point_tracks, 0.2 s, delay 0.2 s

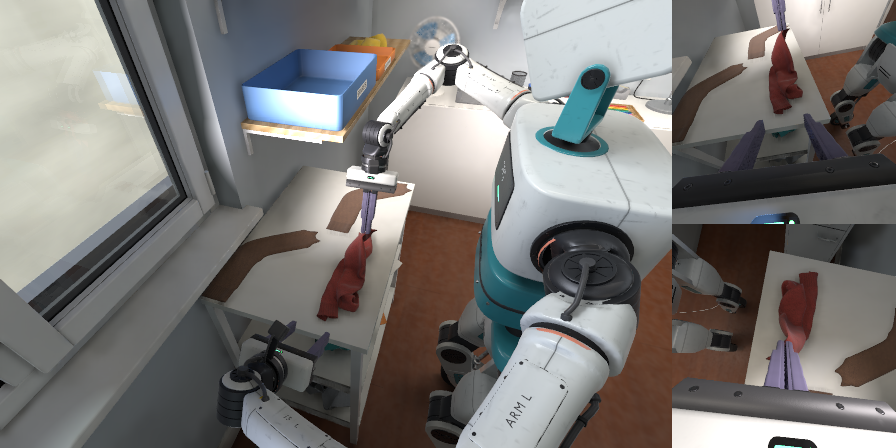R 84 12 926, -8 92 39, -96 -18 23, 2. L -61 239 724, 30 -4 95, 93 23 -28, 69. Base. Camera 1545, -2 -75 -66
0: (370.3, 186.1, 0.879)
1: (369.0, 228.1, 0.924)
2: (361.4, 226.6, 0.929)
10: (282.3, 355.4, 0.609)
11: (326.0, 339.0, 0.711)
12: (288.9, 325.9, 0.736)
base: (0.000, 0.000, 0.000)

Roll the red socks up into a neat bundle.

0: (365.6, 178.0, 0.823)
1: (363.7, 223.6, 0.863)
2: (356.2, 222.3, 0.868)
10: (282.4, 355.4, 0.609)
11: (326.0, 339.0, 0.711)
12: (289.0, 325.9, 0.736)
